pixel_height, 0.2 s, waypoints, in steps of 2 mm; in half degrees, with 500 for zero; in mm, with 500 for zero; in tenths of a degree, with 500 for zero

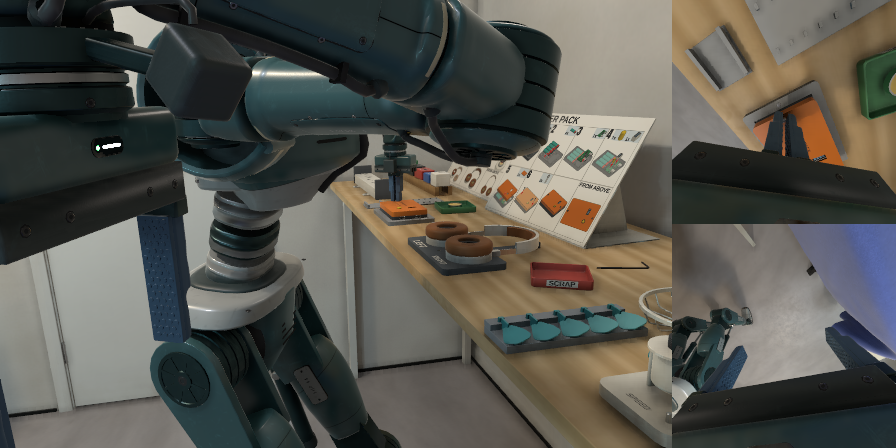R -118 125 226, 0 100 0, -28 0 -96, 110. L 161 304 1498, 1 100 0, 85 -1 -52, 6. Base. Camera 1200, -1 24 97, 100 4 0

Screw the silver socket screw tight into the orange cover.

R098371538 L395196448500504500499
